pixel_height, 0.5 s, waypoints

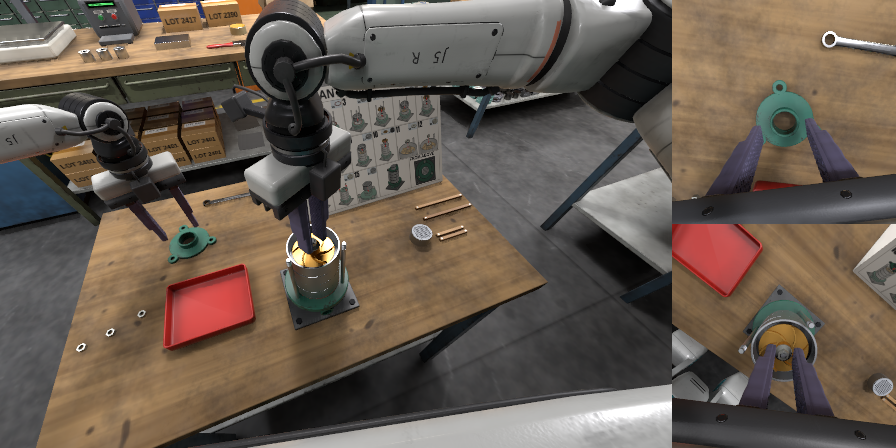R -38 331 244, 0 100 0, 63 0 78, 22. L -358 451 363, 0 100 0, 81 0 59, 56. Base. Head -7 50. Camera 514, 0 77 64, 100 0 0

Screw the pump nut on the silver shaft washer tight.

R312237183500506500487 L177226063500500500500 B500500500
